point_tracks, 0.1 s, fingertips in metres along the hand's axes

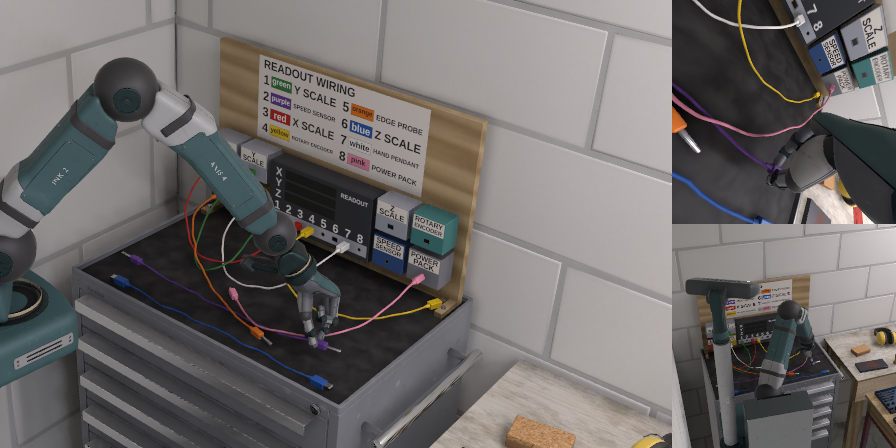R -27 207 1862, 4 99 13, 71 -12 70, 2, tips 13 27 126, 19 47 120, 5 40 64. Base. Camera 1118, 6 -87 -48
0: (317.4, 271.6, 1.847)
1: (315.6, 337.8, 1.854)
2: (324.4, 335.5, 1.870)
3 thumb: (0.013, 0.027, 0.126)
4 index: (0.019, 0.047, 0.120)
5 middle: (0.005, 0.040, 0.064)
base: (0.000, 0.000, 0.000)

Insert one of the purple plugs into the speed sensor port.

0: (308.8, 267.9, 1.827)
1: (307.3, 335.0, 1.833)
2: (315.3, 333.0, 1.847)
3 thumb: (0.018, 0.044, 0.122)
4 index: (0.020, 0.038, 0.115)
